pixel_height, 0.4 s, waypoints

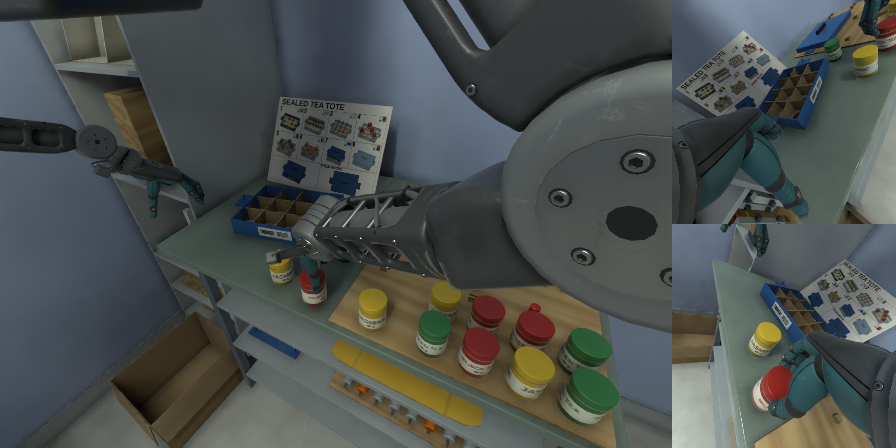R -70 459 448, 0 100 -1, -26 1 96, 48, tips 15 15 125, 24 77 126, 6 77 125, -10 41 58. L -438 418 679, 0 100 0, -86 0 -50, 96, tips 15 12 123, 21 -106 124, 4 -106 125, -13 -107 122. Base. Camera 532, -3 59 81, 100 5 0

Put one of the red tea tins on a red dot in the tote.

R309253133500500500485t501516498i499492499m500493499r500501498 L177205114 B500500500
